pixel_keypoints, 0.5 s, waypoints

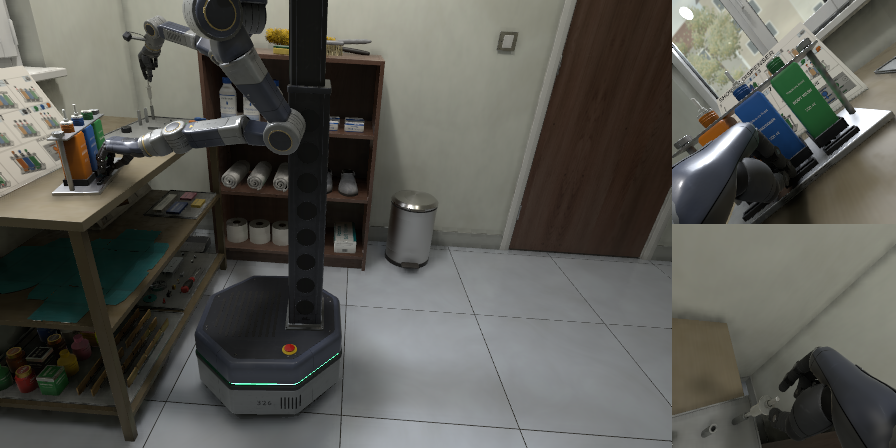R -786 -611 1711, -11 86 50, -66 -44 61, 12, tips 15 28 125, 15 66 126, 6 43 74, -10 40 66, -21 39 60. L -637 -156 1155, -62 70 35, 79 55 28, 0, tips 11 -48 121, 21 -48 125, 4 -53 127, -12 -47 121, -28 -49 110. Base. Camera 1199, 5 -89 -45

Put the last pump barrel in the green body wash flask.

R310240504314287506312285502t500500500i500500500m500500500r500500500l500500500 L293369501279421501272415501t504501501i500505499m500506497r500500500l500500500 B500500500
